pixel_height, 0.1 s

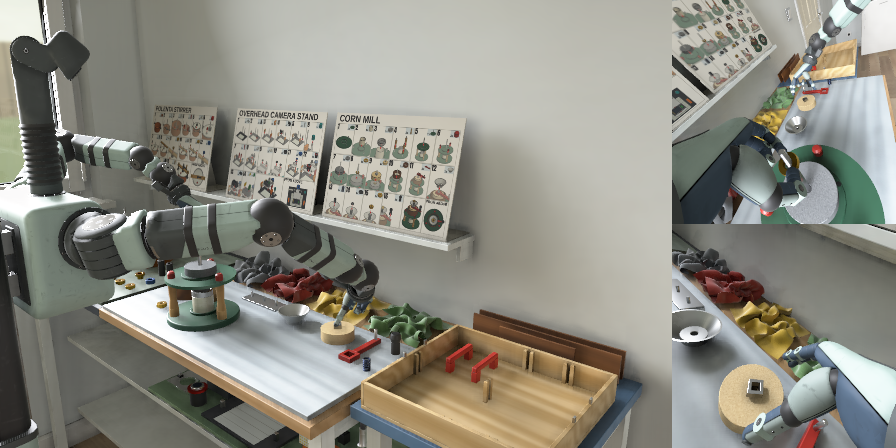R 18 579 1325, -40 89 20, 45 0 89, 81, tips 13 -10 103, 20 90 104, 6 90 105, -8 34 55. L -375 411 1480, 3 91 -42, -100 0 -9, 11, tips 14 -22 91, 15 -54 92, 5 -37 57, -8 -35 51. Base. Camera 657, 0 25 97, 100 1 0

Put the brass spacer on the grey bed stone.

R345315078500500500499t500500500i500500500m500500500r500500500 L198236242500500500497t500499500i500503499m500500499r500500500 B500500500
